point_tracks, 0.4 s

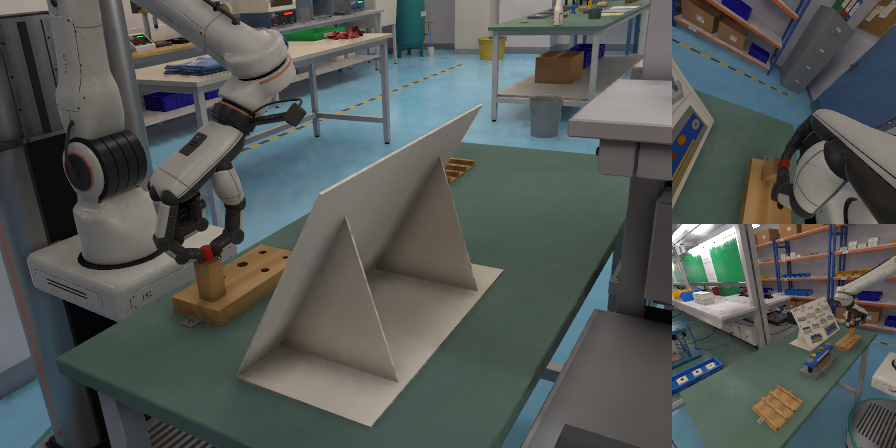R -188 51 916, 7 92 38, -82 26 -50, 1, tips 24 49 154, 26 81 156, 9 62 92, -14 58 82, -30 59 74. Base. Camera 465, -7 -92 -37
0: (192.1, 179.2, 0.871)
1: (211.5, 256.0, 0.921)
2: (198.2, 260.2, 0.911)
3: (0.024, 0.049, 0.154)
4: (0.026, 0.081, 0.156)
5: (0.009, 0.062, 0.092)
6: (-0.014, 0.058, 0.082)
7: (-0.030, 0.059, 0.074)
base: (0.000, 0.000, 0.000)

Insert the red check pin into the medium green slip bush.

0: (192.3, 178.0, 0.871)
1: (211.5, 255.1, 0.921)
2: (198.6, 259.1, 0.911)
3: (0.025, 0.057, 0.150)
4: (0.027, 0.073, 0.152)
5: (0.009, 0.065, 0.089)
6: (-0.015, 0.061, 0.079)
7: (-0.030, 0.059, 0.073)
